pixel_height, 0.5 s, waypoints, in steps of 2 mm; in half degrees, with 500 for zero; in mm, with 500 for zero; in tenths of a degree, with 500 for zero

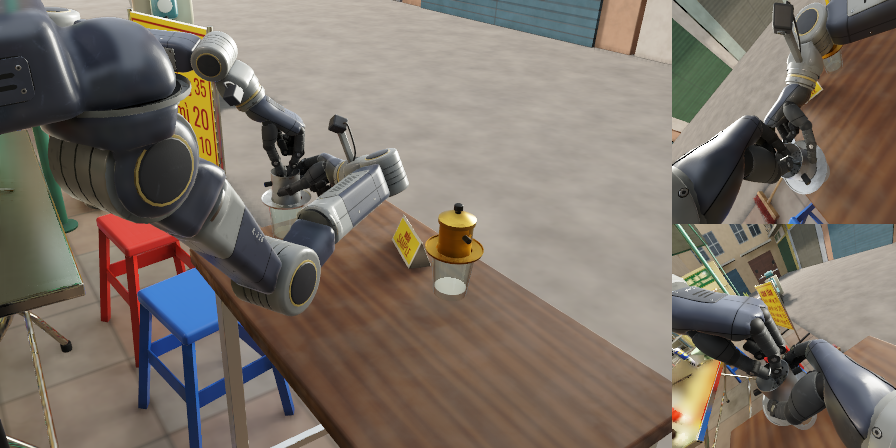R -89 501 1080, -87 47 14, 15 0 99, 49, tips 16 15 124, 24 79 125, 7 79 125, -10 43 56, -22 42 51. L -96 468 1079, -2 100 0, -99 -1 -16, 0, tips 15 -41 124, 17 -55 125, 7 -44 72, -10 -40 64, -21 -40 58. Base. Camera 1437, 0 48 88, 100 0 0

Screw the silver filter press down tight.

R287184467500500500485t500524495i498487499m500488497r500500500l501500501 L284167485499588499500t502486495i502513495m500500494r500500495l501500497 B500500500
